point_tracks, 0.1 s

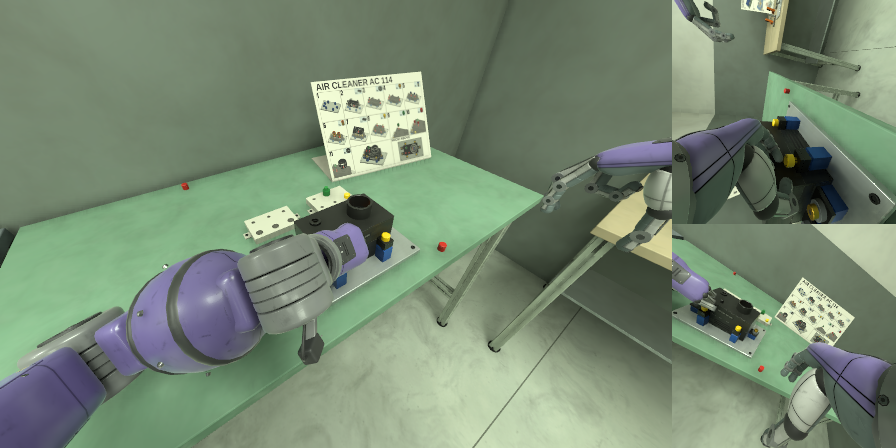R 349 -4 331, 0 75 66, -44 -59 68, 75, tips 15 2 124, 24 92 125, 6 91 125, -10 40 66. L -12 58 434, -33 14 93, -87 33 -36, 15, tips 17 -26 106, 17 -68 108, 6 -44 74, -10 -40 66. Base. Head 0 41. Camera 1267, 0 -75 -66
0: (664.6, 133.7, 0.252)
1: (629.4, 241.9, 0.299)
2: (550.3, 201.9, 0.363)
3: (0.015, 0.002, 0.124)
4: (0.024, 0.092, 0.125)
5: (0.006, 0.091, 0.125)
6: (-0.010, 0.040, 0.066)
10: (355.4, 253.6, 0.322)
11: (319.8, 258.5, 0.428)
12: (336.6, 251.4, 0.440)
13: (0.017, -0.026, 0.106)
14: (0.017, -0.068, 0.108)
15: (0.006, -0.044, 0.074)
16: (-0.010, -0.040, 0.066)
base: (0.000, 0.000, 0.000)
head: (0.002, 0.720)

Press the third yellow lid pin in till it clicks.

0: (664.6, 133.4, 0.252)
1: (629.5, 241.8, 0.299)
2: (550.2, 201.8, 0.363)
5: (0.006, 0.092, 0.125)
10: (348.6, 251.1, 0.320)
11: (315.2, 260.7, 0.425)
12: (332.4, 253.7, 0.438)
13: (0.017, -0.026, 0.107)
15: (0.007, -0.044, 0.074)
